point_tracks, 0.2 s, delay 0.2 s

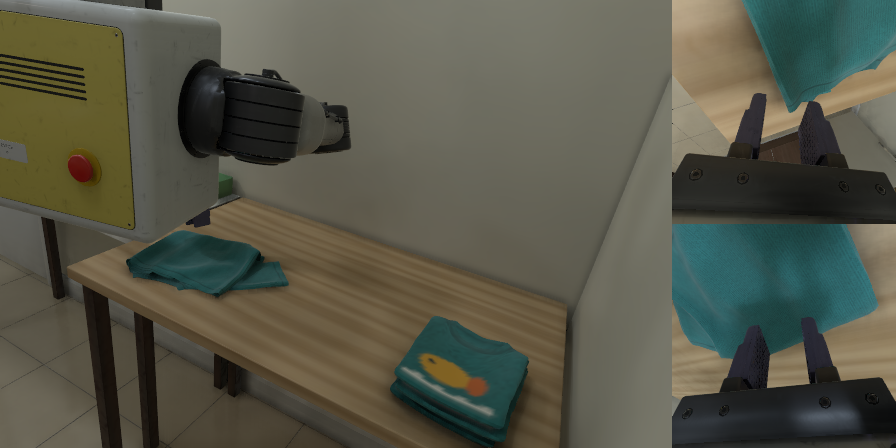R -331 -10 1051, 6 97 24, -69 -14 71, 34. L -442 12 985, 7 98 18, 67 8 -74, 34. Base. Camera 533, 12 -91 -40
0: (189.4, 168.7, 1.022)
1: (201.9, 220.4, 1.032)
2: (191.3, 217.5, 1.071)
10: (128.9, 174.7, 0.963)
11: (141.5, 229.6, 0.965)
12: (133.4, 227.3, 1.005)
base: (0.000, 0.000, 0.000)

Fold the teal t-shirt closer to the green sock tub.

0: (205.8, 173.3, 0.991)
1: (211.0, 227.6, 1.001)
2: (204.2, 221.6, 1.045)
10: (138.8, 174.3, 0.960)
11: (142.3, 230.6, 0.959)
12: (139.4, 226.2, 1.004)
